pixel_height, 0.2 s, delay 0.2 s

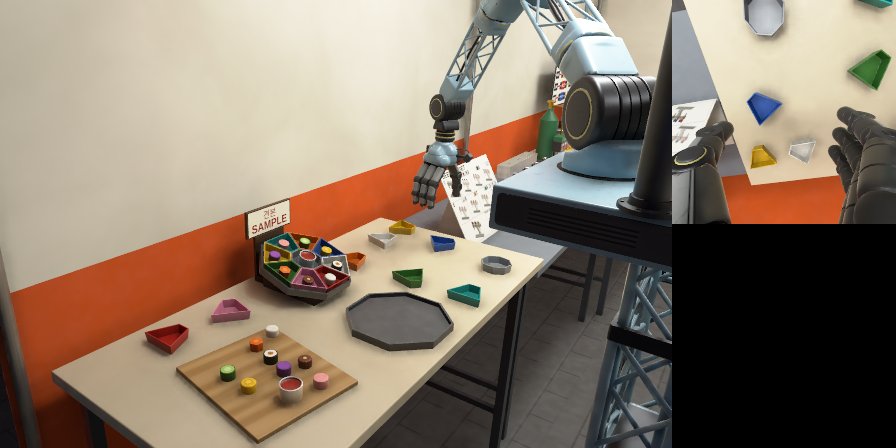R 339 513 1679, 0 100 0, -76 0 -65, 136, tips 0 -81 176, 30 78 178, 0 78 178, -30 78 178. Camera 717, 0 34 94, 100 -1 0

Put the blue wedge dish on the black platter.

R442202170500531499480t500511500i500488499m500488499r500488499
